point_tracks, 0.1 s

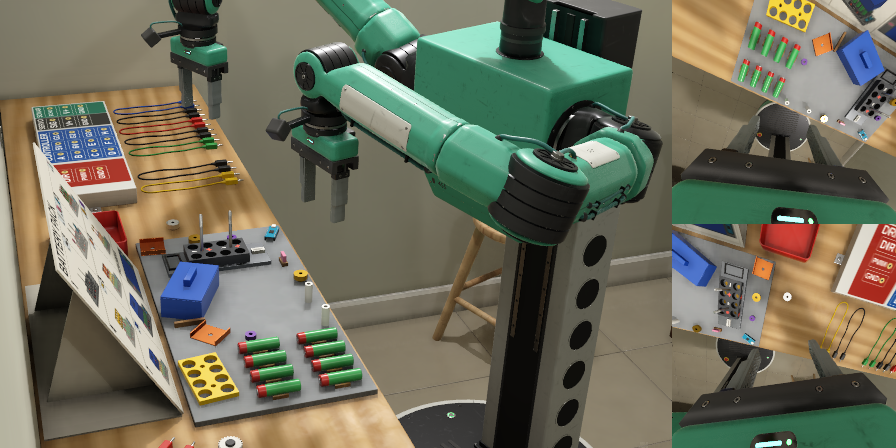R -248 -216 1850, -3 89 46, -69 -35 63, 71. L -20 -31 1517, -3 89 46, -56 -40 73, 70. Camera 1767, 3 -89 -46
0: (197.3, 41.3, 1.795)
1: (215.0, 111.9, 1.821)
2: (184.7, 98.1, 1.879)
10: (323.8, 128.0, 1.461)
11: (305.5, 191.1, 1.549)
12: (338.4, 214.2, 1.484)

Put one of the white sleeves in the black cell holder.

0: (190.7, 44.7, 1.831)
1: (208.3, 112.7, 1.864)
2: (177.5, 101.3, 1.910)
10: (325.5, 156.7, 1.488)
11: (311.0, 219.1, 1.571)
12: (336.2, 239.0, 1.516)
